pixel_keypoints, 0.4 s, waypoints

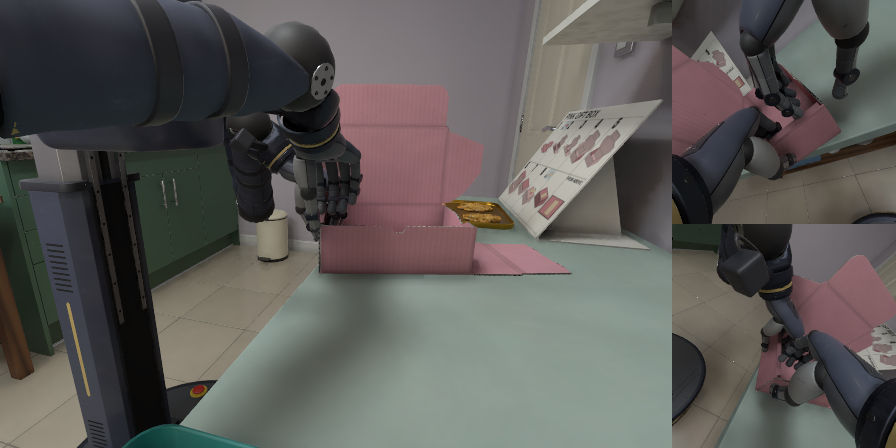R -23 -15 484, 3 89 46, 22 -46 86, 37, tips 15 21 125, 21 73 126, 4 73 125, -13 73 122, -27 75 109. L -15 15 579, 14 96 26, -99 11 12, 3, tips 17 -30 124, 22 -49 124, 5 -47 126, -12 -50 120, -26 -48 109. Base. Camera 1011, 1 -96 -27

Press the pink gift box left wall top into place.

R482368505482505508491481500t500500500i500500500m500500501r500500500l500501500 L480408500486513500496511501t502469487i498518489m501515491r500501500l500500500 B500500500
